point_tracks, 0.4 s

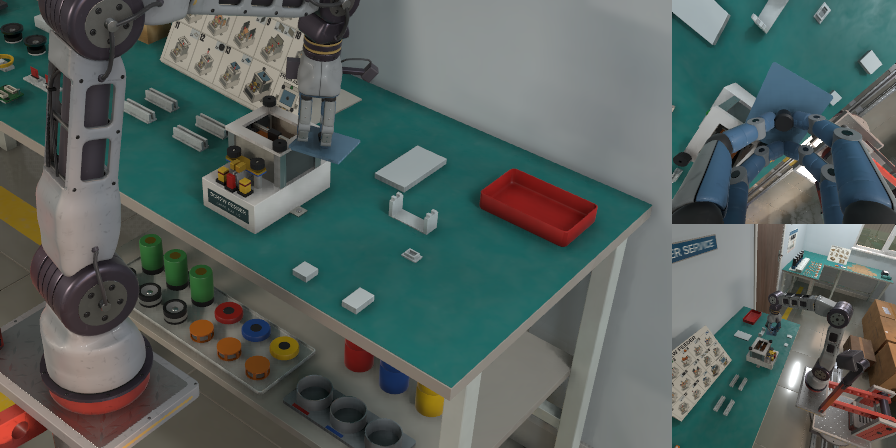R -36 -145 1727, -9 80 60, 2 60 -80, 14, tips 18 -15 146, 18 15 145, -18 4 143, -18 -6 143. Base. Camera 1100, 2 -80 -59
0: (319.1, 68.5, 1.655)
1: (312.8, 128.2, 1.740)
2: (312.9, 139.3, 1.713)
3: (0.018, -0.015, 0.146)
4: (0.018, 0.015, 0.145)
5: (-0.018, 0.004, 0.143)
6: (-0.018, -0.006, 0.143)
base: (0.000, 0.000, 0.000)

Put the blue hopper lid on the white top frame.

0: (295.4, 51.4, 1.684)
1: (291.2, 112.5, 1.766)
2: (288.8, 118.7, 1.750)
3: (0.018, 0.006, 0.135)
4: (0.018, -0.016, 0.129)
5: (-0.018, -0.017, 0.130)
6: (-0.018, 0.016, 0.129)
